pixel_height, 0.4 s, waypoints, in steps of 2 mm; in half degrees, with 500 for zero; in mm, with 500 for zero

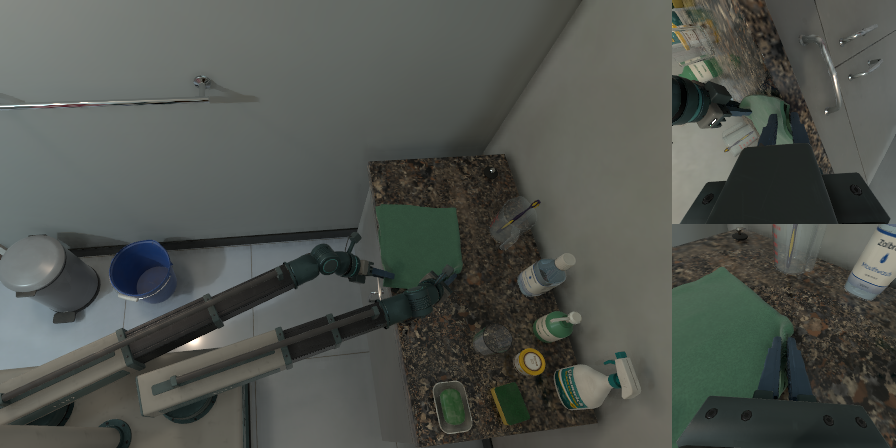R 434 1185 426, 61 59 53, 65 0 -76, 8. L 240 1187 418, 80 60 4, -58 77 26, 18. Camera 2075, 7 90 44, 100 -7 0

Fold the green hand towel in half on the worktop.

R450274445499500500496 L386275444499500500489
